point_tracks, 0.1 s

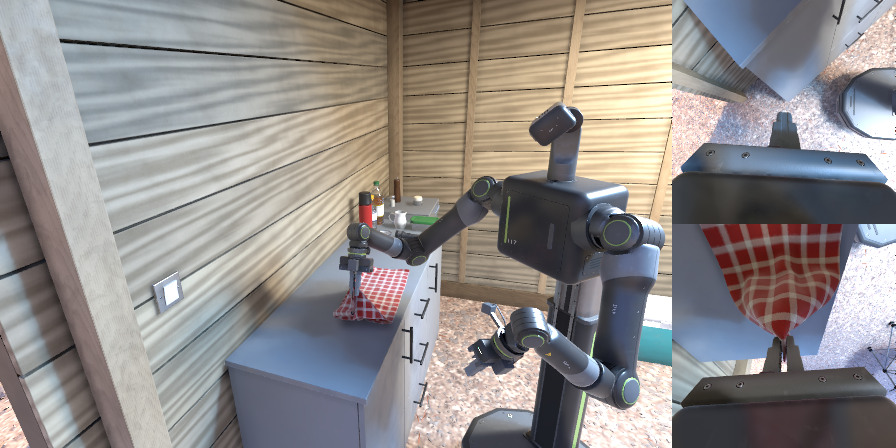R 64 236 1316, -7 100 -3, 93 6 -36, 7. L 332 360 930, -36 68 64, 91 11 40, 0. Camera 830, -6 -94 -34
0: (355.9, 256.4, 1.320)
1: (349.8, 290.4, 1.321)
2: (357.1, 291.4, 1.311)
10: (501.5, 346.3, 0.853)
11: (473.2, 369.3, 0.934)
12: (467.0, 369.7, 0.926)

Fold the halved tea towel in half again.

0: (357.8, 243.9, 1.348)
1: (352.2, 277.5, 1.345)
2: (359.5, 278.1, 1.336)
10: (501.4, 346.3, 0.853)
11: (473.2, 369.3, 0.934)
12: (466.9, 369.7, 0.925)
